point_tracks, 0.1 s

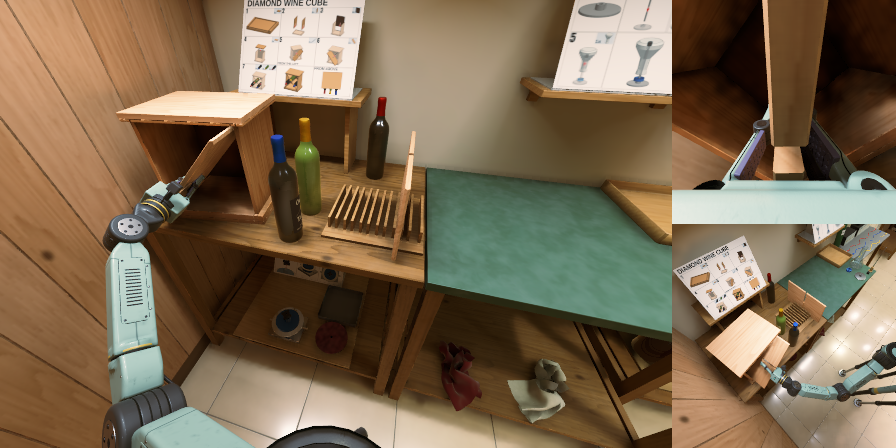R -412 -128 735, 15 -61 78, 70 62 36, 12. Base. Camera 507, 0 -78 -63
0: (164.7, 201.5, 0.642)
1: (187.6, 175.1, 0.729)
2: (197.4, 182.6, 0.741)
base: (0.000, 0.000, 0.000)

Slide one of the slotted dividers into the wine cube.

0: (173.3, 193.8, 0.668)
1: (196.1, 170.5, 0.758)
2: (202.1, 175.1, 0.765)
